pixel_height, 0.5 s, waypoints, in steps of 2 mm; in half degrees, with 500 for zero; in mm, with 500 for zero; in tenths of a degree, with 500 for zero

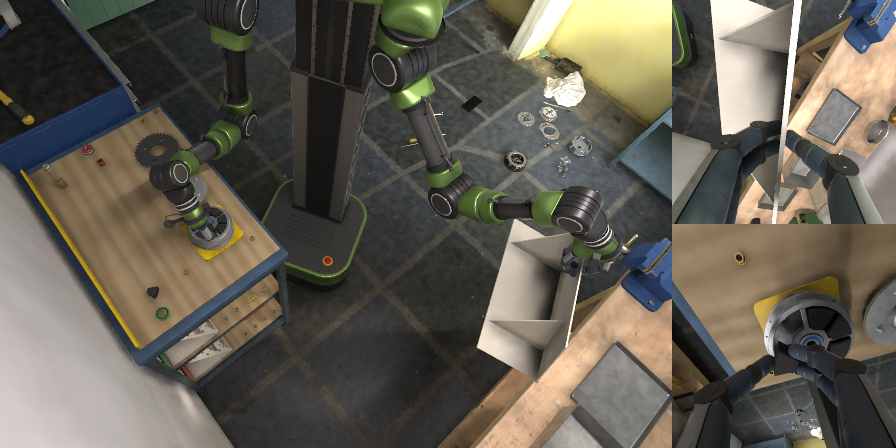R -295 1198 570, 12 99 10, -47 -4 88, 17, tips 0 -17 145, 12 13 146, -12 20 146. L 645 936 368, 21 97 -9, 89 -23 -39, 0, tips 0 6 145, 12 -8 146, -12 -8 146. Base. Camera 2176, 6 89 45, 100 -7 0

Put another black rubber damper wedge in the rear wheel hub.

R207228488499500500485t500511496i500496499m500485494 L578268620t500478487i500520489m500521488 B500500500
